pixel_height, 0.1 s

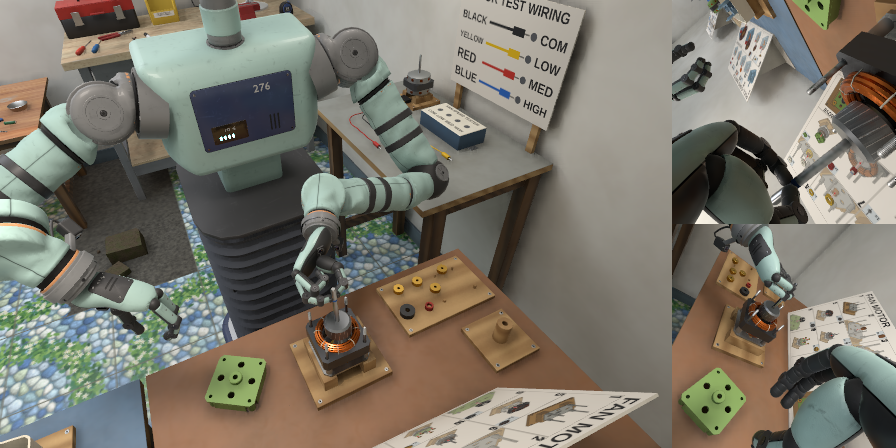R -271 462 324, 0 100 0, 100 0 -7, 30, tips 13 18 104, 20 61 105, 5 61 105. L -25 481 379, 57 14 -81, 82 0 58, 0, tips 15 -31 91, 17 -45 92, 5 -37 53. Base. Camera 664, -3 66 75, 100 5 0

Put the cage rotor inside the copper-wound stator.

R152327202500500500501t500500500i499500499m500501500 L335301175500500500500t500487493i501511493m500500500 B500500500
